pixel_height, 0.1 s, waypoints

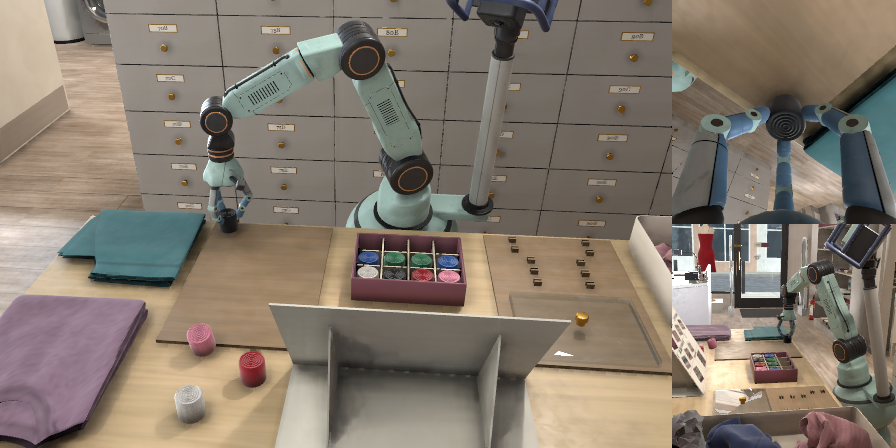R -272 767 1310, 0 100 0, -100 0 -9, 42, tips 0 -27 147, 26 16 146, -25 14 146. Base. Camera 822, 0 52 85, 100 1 0

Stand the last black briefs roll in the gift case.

R226209061500500500485t500508497i489493496m510494496
